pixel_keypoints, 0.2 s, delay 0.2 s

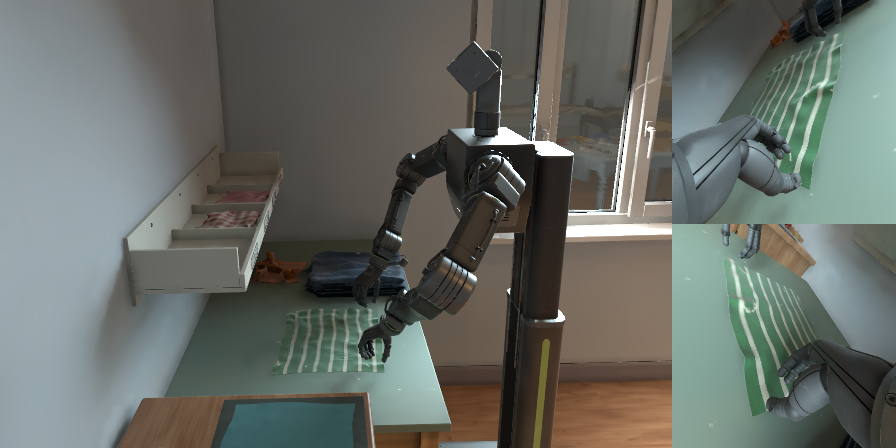R 107 250 1901, 2 95 31, -76 22 -61, 28, tips 13 19 105, 18 60 105, 3 59 105, -11 60 102, -23 62 92. L 112 352 1586, 2 95 31, 76 18 -62, 27, tips 12 -19 105, 17 -59 105, 4 -59 105, -10 -60 102, -23 -61 92. Base. Camera 867, -2 -95 -31

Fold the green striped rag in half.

R532572504539619505526627502t500500500i500500500m500500500r500500500l500500500 L540644503547708505536700502t500500500i500501500r500500500l500500500 B500500500
